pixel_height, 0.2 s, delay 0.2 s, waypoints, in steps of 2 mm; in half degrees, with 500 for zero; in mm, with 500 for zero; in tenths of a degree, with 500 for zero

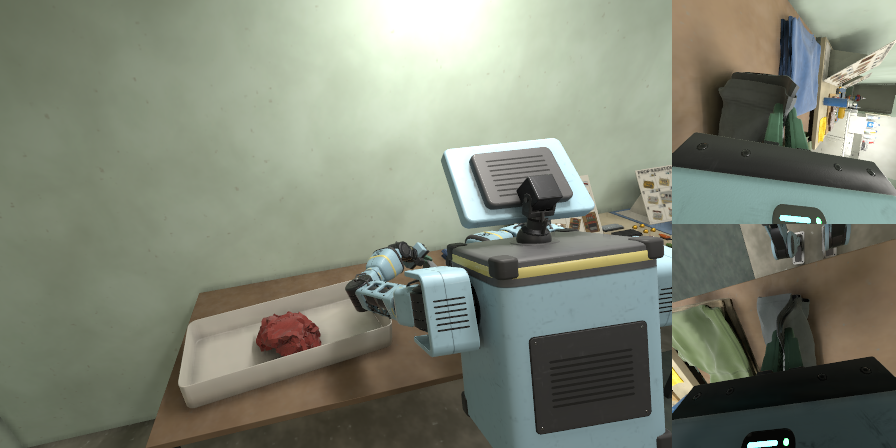R 403 757 882, 27 96 -4, -95 26 -19, 4. L 339 753 1247, 71 53 47, 62 -78 -6, 6. Base. Camera 906, -4 40 92, 100 9 0

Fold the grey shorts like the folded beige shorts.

R482303091505500497496 L436252090502500496499 B500500500
